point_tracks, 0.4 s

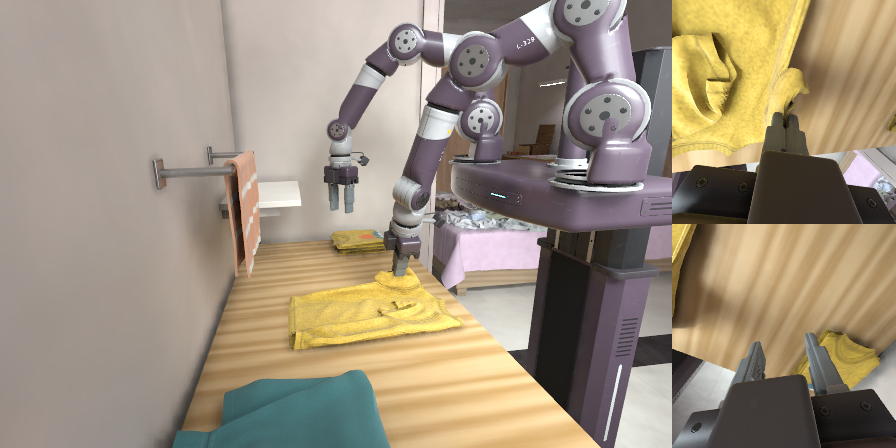R 17 -50 1070, 3 96 26, -73 -16 67, 48. L 159 115 906, -2 82 58, -16 -57 80, 5. Base. Camera 1212, -3 -96 -26
0: (339.6, 165.9, 1.039)
1: (349.2, 207.9, 1.048)
2: (332.5, 204.9, 1.093)
10: (404.2, 230.3, 0.837)
11: (396.5, 265.3, 0.916)
12: (399.4, 271.9, 0.896)
base: (0.000, 0.000, 0.000)

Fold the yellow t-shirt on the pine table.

0: (335.3, 171.8, 1.008)
1: (343.9, 215.4, 1.013)
2: (329.7, 211.3, 1.066)
10: (408.5, 241.8, 0.786)
11: (400.9, 271.3, 0.879)
12: (402.8, 279.4, 0.862)
